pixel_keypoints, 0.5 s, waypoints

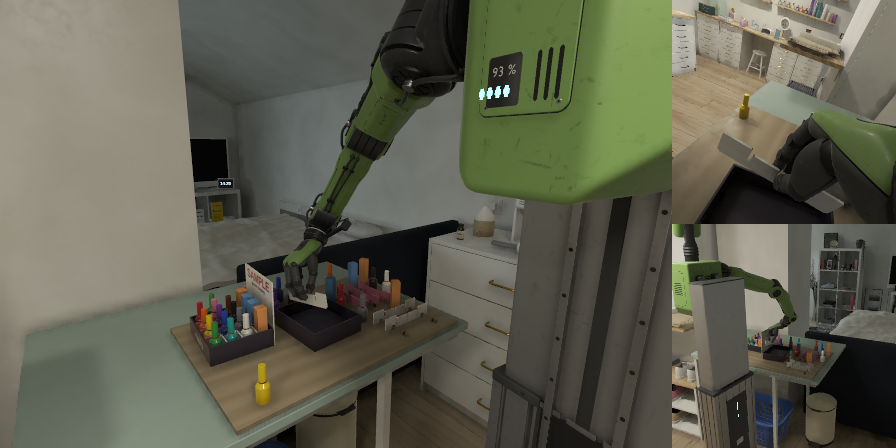R -76 174 895, 12 99 -6, -78 6 -63, 0, tips 14 39 124, 23 54 125, 6 54 125, -10 42 59. Base. Camera 1310, 0 -98 -22

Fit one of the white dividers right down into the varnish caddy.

R468542511472610531463613526t500505498i500498499m500498499r500500499 B500500500
